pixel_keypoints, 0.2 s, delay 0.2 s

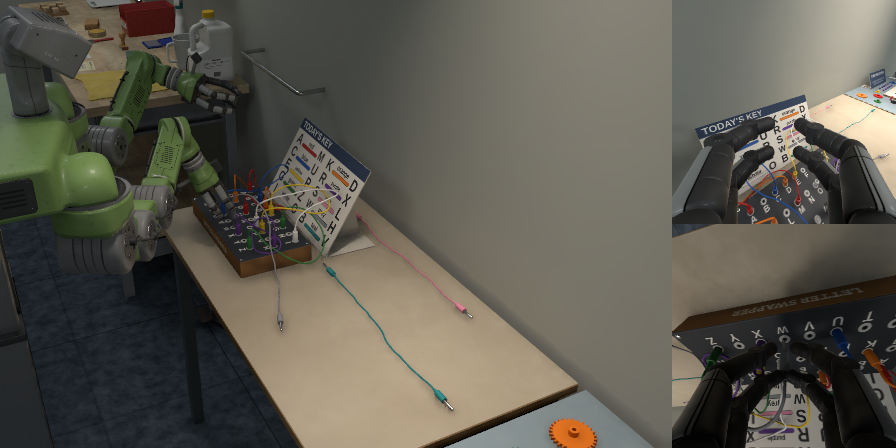R -296 -41 1988, 42 73 54, -29 -46 84, 13, tips 18 -14 147, 18 14 147, -18 9 146, -18 -8 146. L -275 -327 1988, 94 35 2, -16 48 -86, 21, tips 18 18 147, 18 -18 147, -18 -19 146, -18 19 147. Base. Camera 1051, 1 -87 -49

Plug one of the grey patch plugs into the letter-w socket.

R367423499390480497388470501t500500500i500500500m500493498r500507498 L355292501394321499400311503i500500500m500500500r500501500 B500500500
